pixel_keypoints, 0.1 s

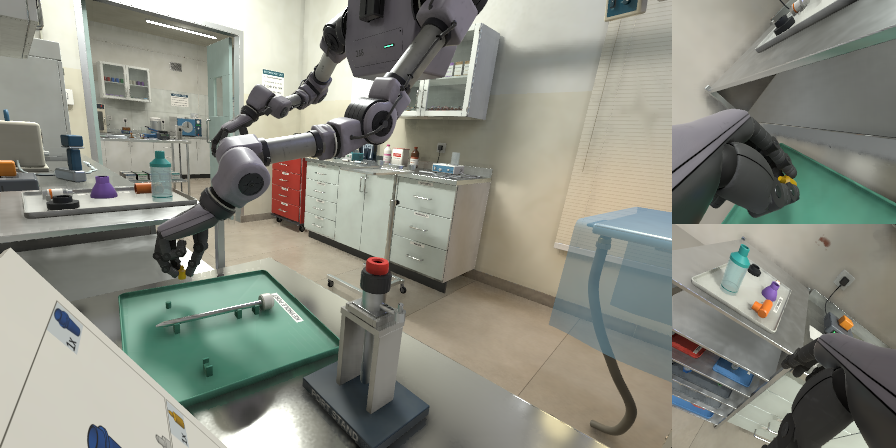R -350 -241 1159, -7 96 26, -82 9 -57, 96, tips 15 -12 123, 26 105 124, 5 106 125, -16 106 122, -40 102 103. L -290 85 639, -13 96 24, 99 11 12, 6, tips 15 -36 125, 21 -56 126, 5 -58 125, -12 -42 59, -27 -39 53. Base. Camera 327, 7 -96 -26

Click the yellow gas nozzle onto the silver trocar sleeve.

R398340500 L349474497353566497341564498t501493498i500505498m500503498r500500499l500500500
